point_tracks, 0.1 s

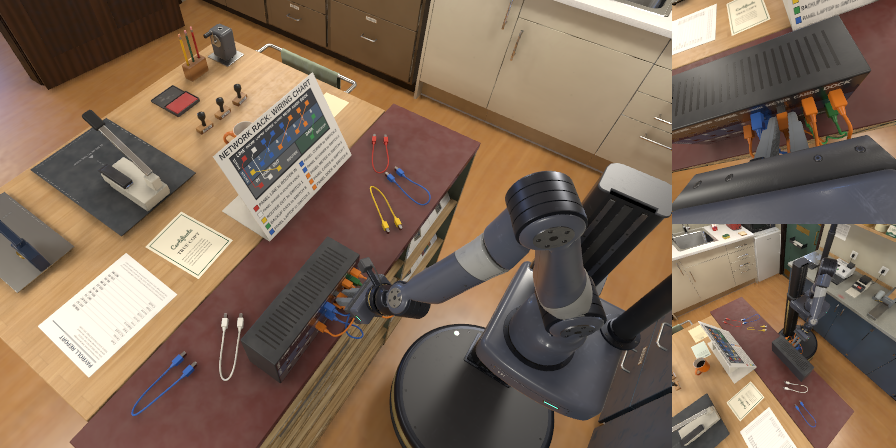R 21 177 1106, -56 11 82, 57 -67 48, 15. Base. Camera 2005, 0 -58 -82
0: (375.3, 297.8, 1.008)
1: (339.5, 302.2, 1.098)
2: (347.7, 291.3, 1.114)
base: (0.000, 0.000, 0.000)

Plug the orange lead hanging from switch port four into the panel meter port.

0: (374.0, 296.5, 1.008)
1: (339.9, 298.4, 1.102)
2: (344.6, 292.2, 1.111)
base: (0.000, 0.000, -0.001)
